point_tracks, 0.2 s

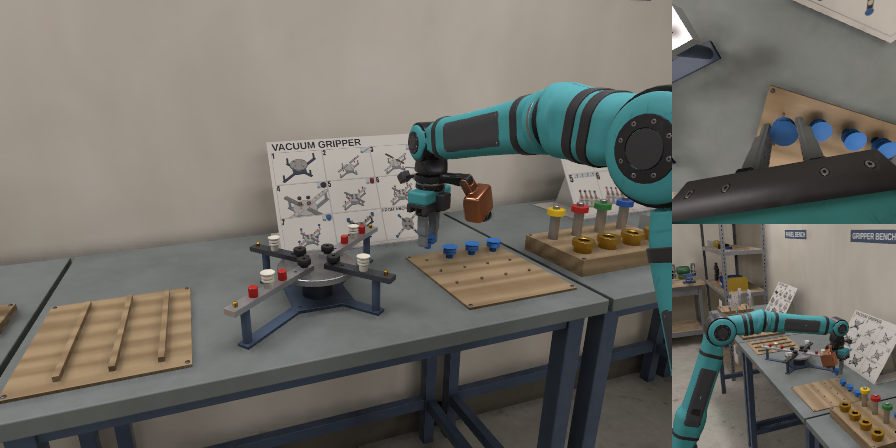R 212 35 1050, 2 95 30, 67 -24 71, 33. Camera 412, -2 -95 -30
0: (428.9, 187.2, 1.014)
1: (420.8, 241.1, 1.032)
2: (432.8, 235.1, 1.069)

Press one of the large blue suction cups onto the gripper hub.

0: (424.8, 179.5, 1.011)
1: (418.8, 233.4, 1.031)
2: (427.1, 228.4, 1.063)
